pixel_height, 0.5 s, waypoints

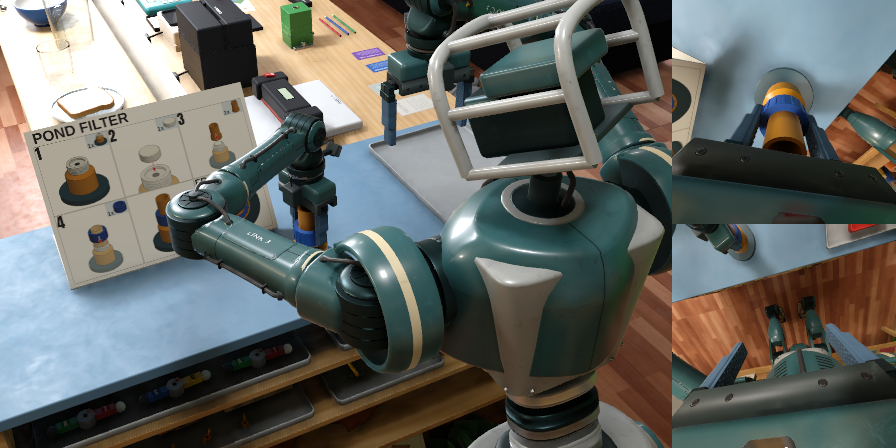R 117 612 1065, 0 100 0, 91 0 42, 110. L -74 914 1216, 0 100 0, 66 0 -75, 57. Base. Camera 1002, -2 60 80, 100 3 0

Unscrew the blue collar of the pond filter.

R425126388500500500500 L308230087499500500510 B500500500
